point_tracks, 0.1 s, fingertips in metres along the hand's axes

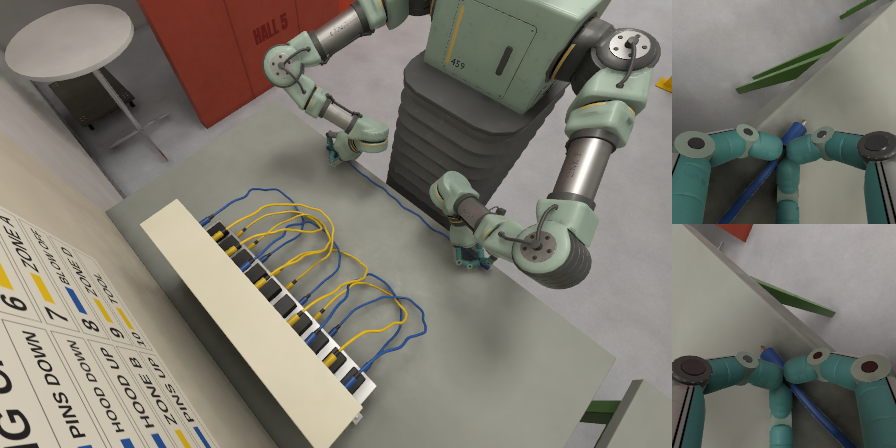R -10 -241 1073, -46 -4 89, 56 77 32, 5, tips 0 -10 129, 10 3 133, -11 3 132. L 388 103 873, 49 77 41, 50 14 -86, 6, tips 0 11 130, 10 -4 133, -11 -3 132. Base. Camera 839, -3 -48 -88
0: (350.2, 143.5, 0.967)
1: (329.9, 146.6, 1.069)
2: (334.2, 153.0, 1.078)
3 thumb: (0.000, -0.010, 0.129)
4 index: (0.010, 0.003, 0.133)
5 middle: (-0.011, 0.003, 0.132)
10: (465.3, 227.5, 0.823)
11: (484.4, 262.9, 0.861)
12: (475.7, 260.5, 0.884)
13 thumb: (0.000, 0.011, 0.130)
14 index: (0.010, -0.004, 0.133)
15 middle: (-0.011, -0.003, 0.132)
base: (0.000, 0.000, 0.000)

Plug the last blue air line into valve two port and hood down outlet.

0: (351.3, 137.2, 0.937)
1: (330.7, 141.5, 1.041)
2: (334.2, 146.8, 1.047)
3 thumb: (0.000, -0.009, 0.130)
4 index: (0.000, 0.000, 0.125)
5 middle: (-0.001, 0.001, 0.125)
10: (467.3, 220.2, 0.797)
11: (485.8, 256.8, 0.838)
12: (479.0, 255.1, 0.855)
13 thumb: (0.000, 0.007, 0.128)
14 index: (0.001, -0.001, 0.125)
15 middle: (-0.001, -0.001, 0.126)
